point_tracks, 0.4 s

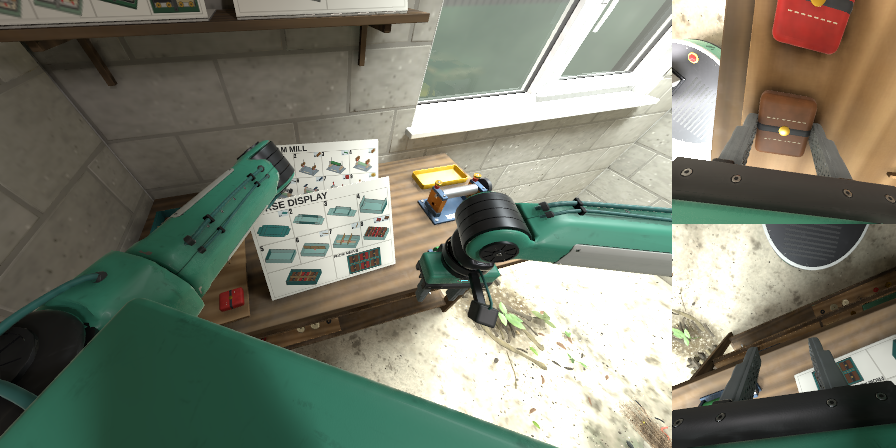R 201 141 450, 0 66 75, -100 2 -1, 52. L -437 258 625, 0 66 75, -34 -71 62, 55. Base. Head 17 49. Camera 1535, 0 -66 -75
0: (459.9, 261.8, 0.359)
1: (452.8, 292.8, 0.450)
2: (417.1, 293.7, 0.449)
10: (151.8, 298.1, 0.534)
11: (179.6, 302.9, 0.648)
12: (177.2, 328.9, 0.602)
base: (0.000, 0.000, 0.000)
head: (0.299, 0.848)

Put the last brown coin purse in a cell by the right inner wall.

0: (459.8, 261.7, 0.359)
1: (452.7, 292.8, 0.450)
2: (417.0, 293.6, 0.449)
10: (145.7, 286.6, 0.517)
11: (175.3, 294.5, 0.629)
12: (172.7, 318.7, 0.586)
head: (0.301, 0.848)
